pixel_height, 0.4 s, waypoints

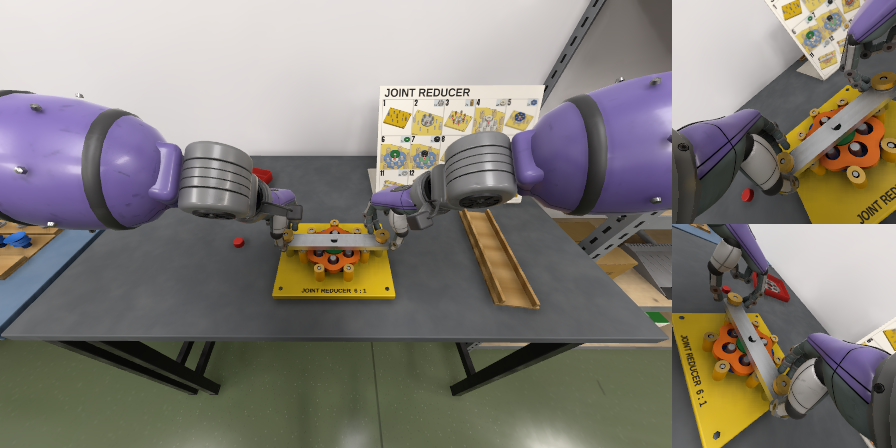R 95 337 304, 1 100 0, -55 1 84, 40, tips 15 19 124, 24 74 125, 6 74 125, -10 40 66. L -99 336 305, 0 100 0, -13 0 -99, 40, tips 15 -19 124, 24 -74 125, 7 -74 125, -10 -40 66. Base. Head 0 45. Camera 418, 0 71 71, 100 0 0

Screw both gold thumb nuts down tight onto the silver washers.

R382234081500442501501t500500500i500500500m500500500r500500500 L286234081500441501499t500500500i500500500m500500500r500500500 E501500
